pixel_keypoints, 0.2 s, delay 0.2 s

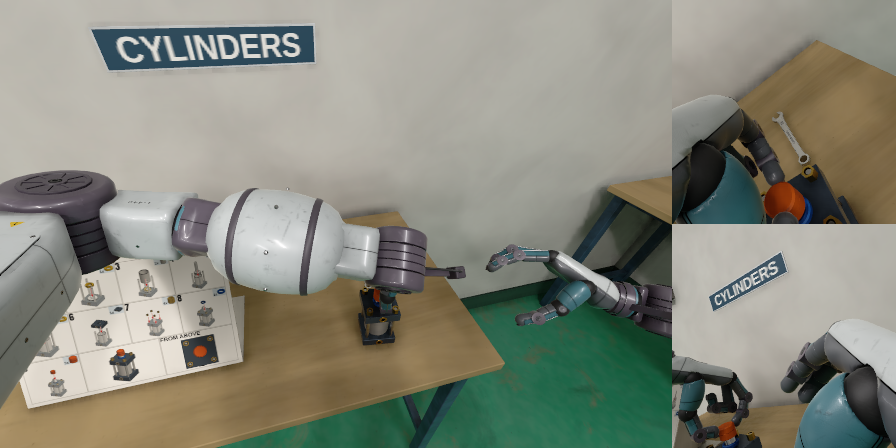R 347 133 571, -90 39 20, -30 -88 36, 88, tips 21 4 153, 30 112 155, 6 112 154. L 96 154 635, 0 79 62, 10 61 -78, 16, tips 24 -33 133, 27 -82 136, 9 -56 78. Base. Camera 1505, 0 -79 -61

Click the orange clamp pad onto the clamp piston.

R736566500688640498658558502t500500500i500500500m500500500 L549533478546607472540581489t501509501i498490499m500501508
